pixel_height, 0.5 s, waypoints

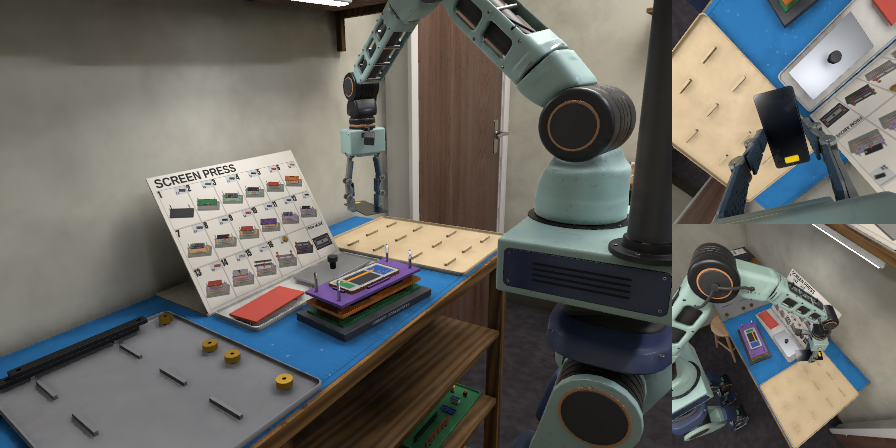R 57 291 1207, 0 100 1, -92 0 -40, 61. Base. Camera 430, -1 28 96, 100 5 0

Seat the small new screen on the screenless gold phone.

R362211150499567499491
